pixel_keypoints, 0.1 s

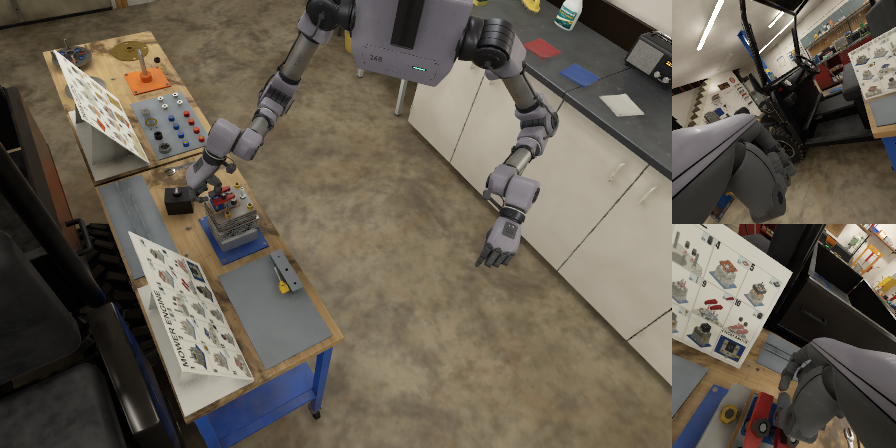R -376 -76 1367, 8 59 80, -93 33 -15, 0, tips 16 38 108, 21 54 110, 5 45 65, -12 42 57, -28 39 52. L 391 106 1250, -31 78 55, 32 -46 83, 0, tips 21 -44 80, 20 -47 125, 5 -44 74, -11 -40 66, -27 -37 60. Base. Camera 1256, 9 -61 -78

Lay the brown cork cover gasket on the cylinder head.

R360419500377458500369463499t500494500i501507500m500499506r500499505l500499504 Lt500499500i500500500m500500500r500500500l500500500 B500500500
